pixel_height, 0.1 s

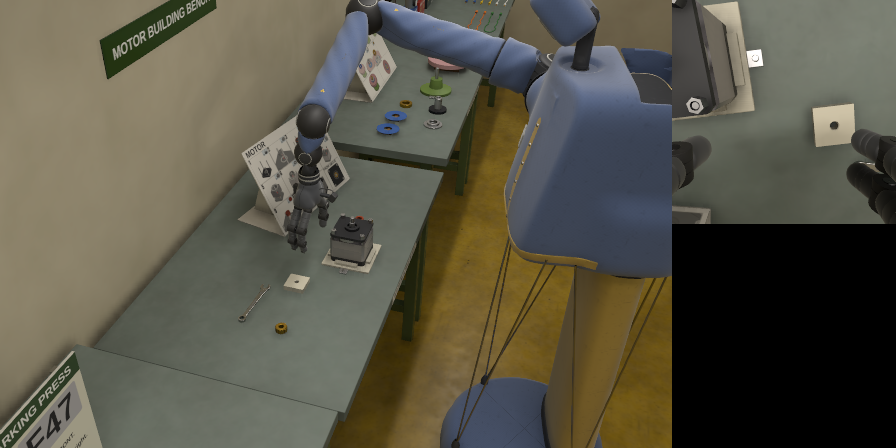R -76 1176 1680, 0 100 -1, -48 -1 -88, 114, tips 0 -72 177, 15 65 178, -15 65 178. Base. Camera 1319, 0 56 83, 100 0 0

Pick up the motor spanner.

R297244122499454502482t500508500i500488500m500488500 B500500500
